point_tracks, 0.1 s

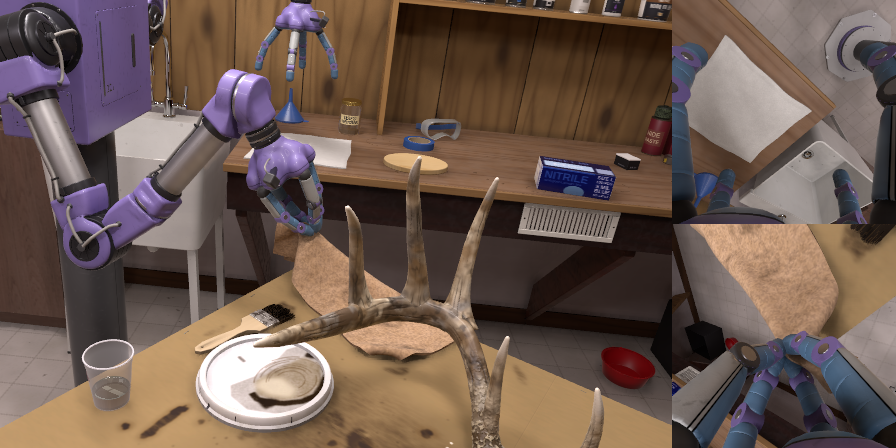R -49 -1 1123, 42 82 40, -65 -4 76, 0, tips 0 -8 180, 12 -2 181, -3 12 181, -10 1 181. L -113 -445 1676, -9 91 41, -10 40 -91, 195, tips 0 110 179, 110 0 179, 0 -110 179, -110 0 179. Camera 583, 9 -91 -41
0: (281.3, 169.0, 1.075)
1: (313.0, 222.4, 1.115)
2: (306.5, 222.0, 1.130)
3: (0.000, -0.008, 0.180)
4: (0.012, -0.002, 0.181)
5: (-0.003, 0.012, 0.181)
6: (-0.010, 0.001, 0.181)
10: (298.4, 24.4, 1.627)
11: (289.3, 74.3, 1.578)
12: (301.2, 62.7, 1.774)
13: (0.000, 0.110, 0.179)
14: (0.110, 0.000, 0.179)
15: (0.000, -0.110, 0.179)
16: (-0.110, 0.000, 0.179)

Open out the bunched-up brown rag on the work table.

0: (276.2, 160.0, 1.052)
1: (308.0, 215.9, 1.089)
2: (301.9, 215.5, 1.105)
3: (0.000, 0.023, 0.158)
4: (-0.031, 0.000, 0.147)
5: (0.000, -0.033, 0.147)
6: (0.031, 0.000, 0.147)
10: (298.4, 24.4, 1.627)
11: (289.3, 74.4, 1.578)
12: (301.3, 62.7, 1.774)
